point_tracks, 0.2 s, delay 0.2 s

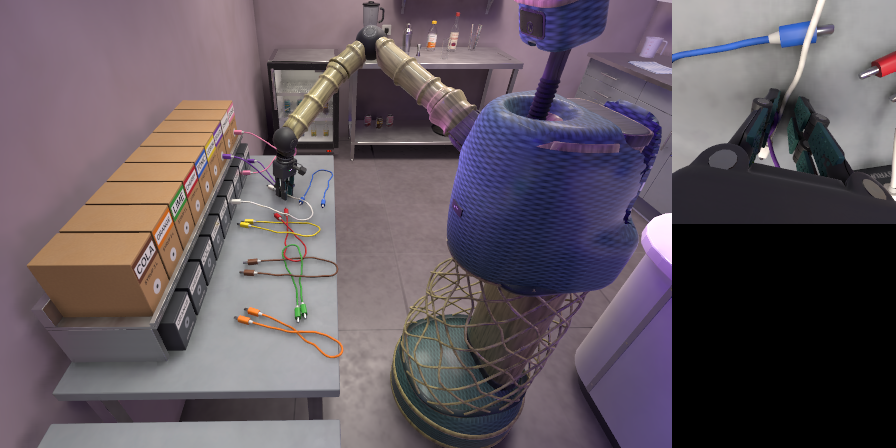R -203 -125 1412, -11 73 67, -60 49 -64, 23. Base. Camera 1637, 1 -79 -61
0: (284.0, 165.5, 1.332)
1: (287.1, 188.8, 1.426)
2: (279.7, 193.5, 1.399)
base: (0.000, 0.000, 0.000)

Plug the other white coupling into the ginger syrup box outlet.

0: (277.7, 166.3, 1.333)
1: (280.9, 189.7, 1.426)
2: (274.0, 194.9, 1.396)
